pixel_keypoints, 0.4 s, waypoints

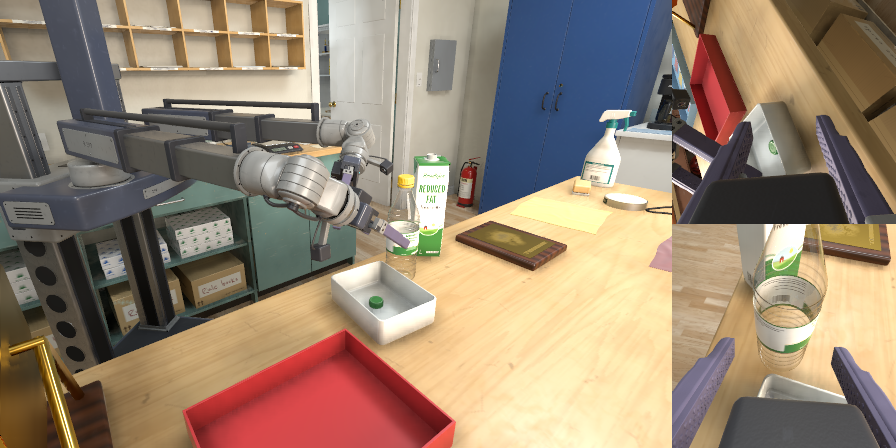R 91 21 683, 57 34 75, 70 27 -66, 80. L 4 -15 774, -24 86 -46, -1 47 88, 52. Camera 398, -2 -92 -39

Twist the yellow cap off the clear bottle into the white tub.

R539466572549491560589510566 L513423500501500500501476500
